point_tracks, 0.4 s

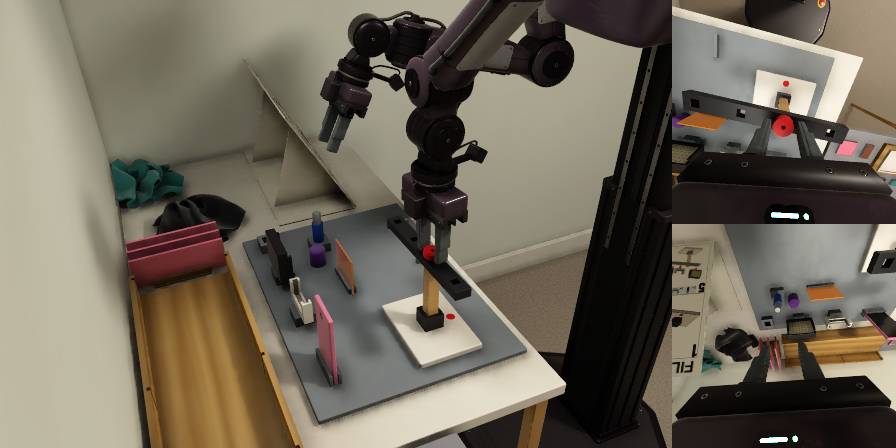R -13 -161 1148, -35 85 40, 34 51 -79, 40. L 157 40 970, 7 84 54, 47 45 -76, 36. Base. Camera 777, -6 -83 -56
0: (350.3, 80.8, 1.100)
1: (323.0, 133.6, 1.171)
2: (333.4, 145.9, 1.124)
10: (432.8, 183.0, 0.905)
11: (441.9, 256.0, 0.948)
12: (421.4, 239.3, 0.991)
base: (0.000, 0.000, 0.000)

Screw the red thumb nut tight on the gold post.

0: (350.1, 80.7, 1.100)
1: (322.9, 133.5, 1.171)
2: (333.2, 145.9, 1.124)
10: (432.6, 183.4, 0.905)
11: (446.3, 253.6, 0.954)
12: (417.0, 242.1, 0.987)
